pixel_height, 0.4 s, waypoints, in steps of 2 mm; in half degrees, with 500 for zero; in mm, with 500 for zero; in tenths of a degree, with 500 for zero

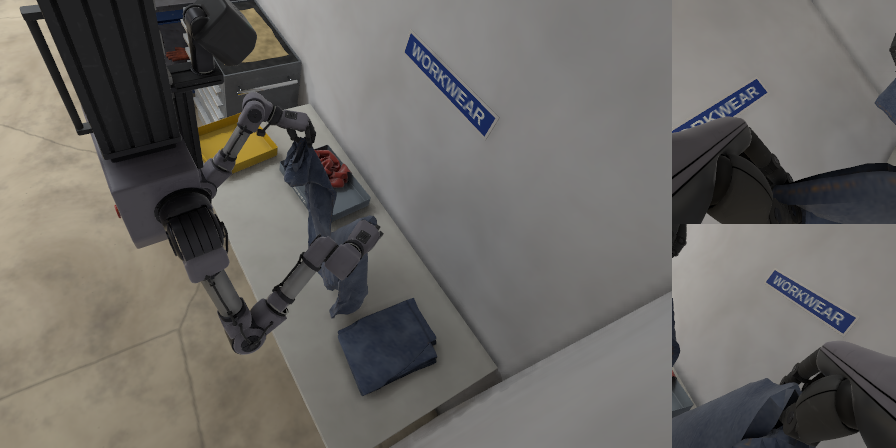R 253 1074 716, 26 86 43, 45 -50 74, 0, tips 22 61 116, 24 82 129, 5 48 126, -13 68 122, -33 69 110. L 67 1033 1051, 50 86 -2, -86 50 4, 2, tips 14 -32 124, 21 -49 125, 5 -50 127, -11 -46 121, -28 -48 109. Base. Camera 2415, 13 81 57, 99 -16 0

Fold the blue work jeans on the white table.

R362234671t497510493i500498500m500488493r500500500l500500500 L308142692500500500498t505461481i498521490m500514492r500504498l500499500 B437500500
